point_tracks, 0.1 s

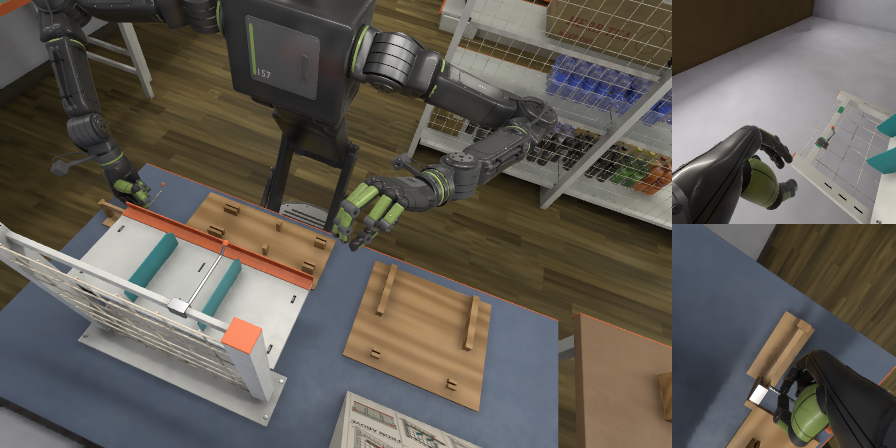R -482 -36 903, 70 67 25, -57 31 76, 0, tips 18 37 106, 19 52 108, 6 45 63, -10 43 56, -22 42 51. L 21 20 513, -62 78 -3, 50 43 75, 22, tips 15 -28 124, 24 -65 126, 6 -65 125, -10 -40 66, -21 -39 59. Base. Camera 1632, 11 -55 -83
0: (108.3, 176.3, 0.873)
1: (148.8, 207.8, 0.895)
2: (147.6, 210.4, 0.910)
3: (0.018, 0.037, 0.106)
4: (0.019, 0.052, 0.108)
5: (0.006, 0.045, 0.063)
6: (-0.010, 0.043, 0.056)
7: (-0.022, 0.042, 0.051)
10: (399.9, 172.8, 0.516)
11: (355.6, 241.9, 0.529)
12: (342.3, 230.6, 0.497)
13: (0.015, -0.028, 0.124)
14: (0.024, -0.065, 0.126)
15: (0.006, -0.065, 0.125)
16: (-0.010, -0.040, 0.066)
17: (-0.021, -0.039, 0.059)
base: (0.000, 0.000, 0.000)

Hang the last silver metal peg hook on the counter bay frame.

0: (108.1, 175.4, 0.870)
1: (148.8, 207.1, 0.893)
2: (147.5, 209.7, 0.908)
3: (0.018, 0.041, 0.104)
4: (0.020, 0.048, 0.105)
6: (-0.010, 0.044, 0.056)
7: (-0.021, 0.042, 0.051)
10: (400.0, 172.7, 0.516)
11: (355.7, 241.8, 0.529)
12: (342.3, 230.4, 0.497)
14: (0.024, -0.065, 0.125)
16: (-0.010, -0.040, 0.065)
17: (-0.021, -0.039, 0.060)
